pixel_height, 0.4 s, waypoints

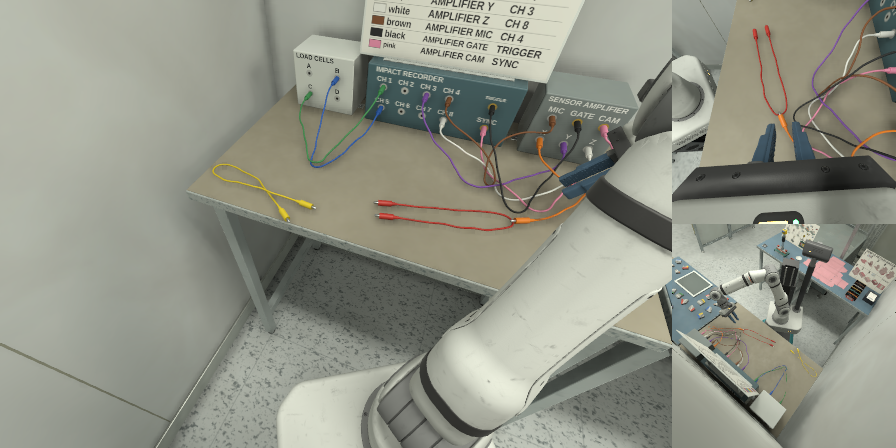R 404 370 406, -57 80 17, 27 -1 96, 22. Base. Head -10 49. Camera 475, 0 76 65, 100 0 0

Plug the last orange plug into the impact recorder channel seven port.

R561187100500489503500 B500500500
